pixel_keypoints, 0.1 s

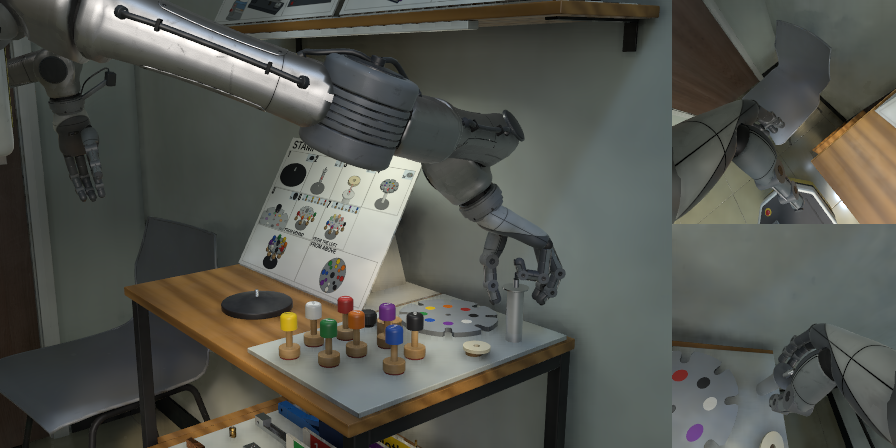R 276 106 1128, 1 98 21, 100 -2 6, 52, tips 13 17 134, 25 85 135, 6 85 135, -10 43 72. L -465 -81 1452, 38 91 -14, 36 -29 -89, 104, tips 9 10 133, 25 -112 135, 6 -113 135, -11 -113 131. Base. Camera 1238, -1 -98 -22

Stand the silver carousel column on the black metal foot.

R681495501657610502700608501t500500500i500500500m500499500r500500500 L244355500r500500500 B500500500
